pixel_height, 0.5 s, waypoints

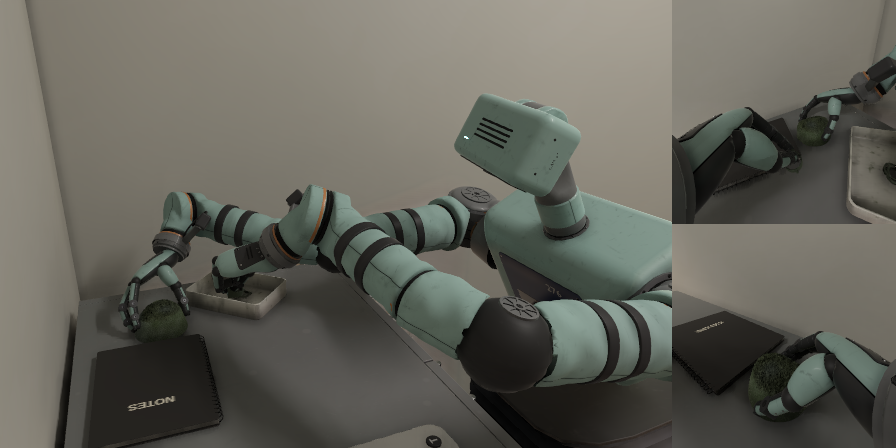R -285 435 765, 37 75 -55, -83 -1 -56, 67, tips 14 1 105, 18 79 106, 4 82 105. L -161 363 723, -28 83 49, 91 7 41, 0, tips 13 -34 104, 14 -45 105, 5 -38 52. Camera 460, 0 34 94, 100 0 0

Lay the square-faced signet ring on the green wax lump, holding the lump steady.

R160316023501500499486t501514501i499491501m500494500 L211287092500501506500t501488495i502511495
